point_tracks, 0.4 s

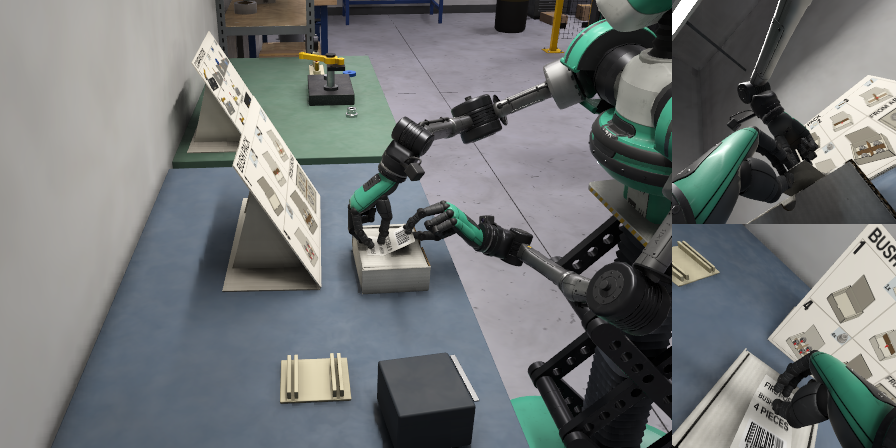R 77 31 1329, 17 87 47, -98 20 0, 7, tips 15 35 125, 24 56 125, 6 58 125, -10 40 67, -21 39 59. L 151 14 1331, -95 31 4, 29 83 48, 0, tips 15 -39 124, 23 -53 125, 6 -54 125, -10 -43 56, -22 -42 51. Base. Camera 717, -1 -89 -47
0: (364.5, 185.1, 1.272)
1: (380.3, 237.3, 1.329)
2: (367.0, 239.9, 1.329)
3: (0.015, 0.035, 0.125)
4: (0.024, 0.056, 0.125)
5: (0.006, 0.058, 0.125)
6: (-0.010, 0.040, 0.067)
7: (-0.021, 0.039, 0.059)
10: (467.8, 211.2, 1.325)
11: (411.6, 234.0, 1.335)
12: (409.2, 225.8, 1.326)
13: (0.015, -0.039, 0.124)
14: (0.023, -0.053, 0.125)
15: (0.006, -0.054, 0.125)
16: (-0.010, -0.043, 0.056)
17: (-0.022, -0.042, 0.051)
base: (0.000, 0.000, 0.000)

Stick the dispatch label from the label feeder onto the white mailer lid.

0: (364.5, 186.6, 1.274)
1: (381.3, 238.4, 1.330)
2: (366.8, 241.4, 1.331)
4: (0.024, 0.062, 0.126)
5: (0.006, 0.059, 0.125)
10: (481.2, 209.2, 1.323)
11: (425.3, 233.9, 1.336)
12: (422.1, 222.7, 1.323)
13: (0.015, -0.035, 0.123)
14: (0.024, -0.056, 0.125)
15: (0.006, -0.057, 0.125)
